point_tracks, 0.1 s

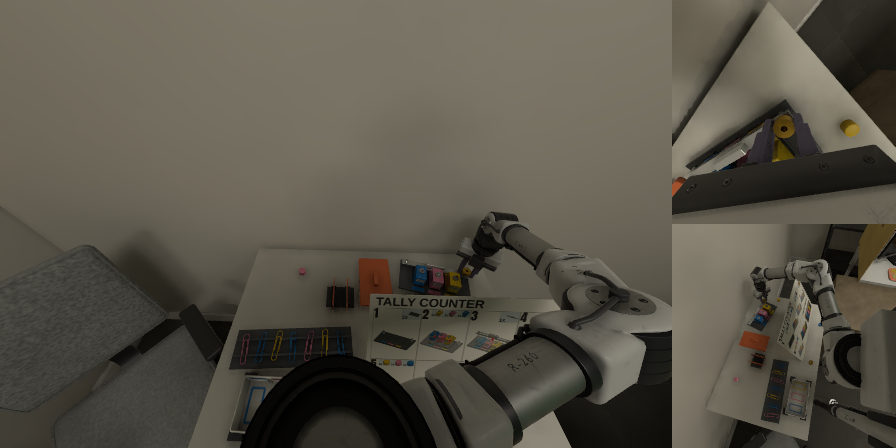R 442 161 759, 1 71 70, 80 41 -43, 27. Base. Camera 692, 0 -71 -71
0: (481.6, 248.0, 0.675)
1: (458.3, 266.9, 0.769)
2: (472.8, 273.9, 0.749)
base: (0.000, 0.000, 0.000)

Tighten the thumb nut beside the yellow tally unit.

0: (481.6, 247.9, 0.675)
1: (460.0, 266.0, 0.772)
2: (471.1, 274.9, 0.746)
